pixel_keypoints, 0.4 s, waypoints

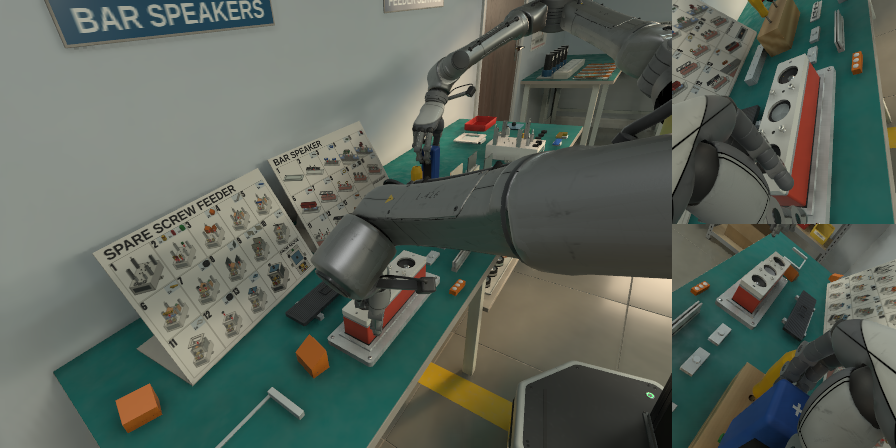R 277 -201 1040, 11 87 48, -62 44 -65, 50, tips 13 19 134, 25 85 135, 7 86 135, -11 43 71. L 71 162 601, 11 86 49, -13 50 -85, 7, tips 16 -34 135, 17 -67 135, 7 -47 80, -11 -43 71. Base. Camera 565, -11 -87 -49

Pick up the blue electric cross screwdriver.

R593347511596403505588411516t501513498i500492499m500492499r499500497 L535556499539650500541632499t500499499i500501501m500500500r500500500 B500500500
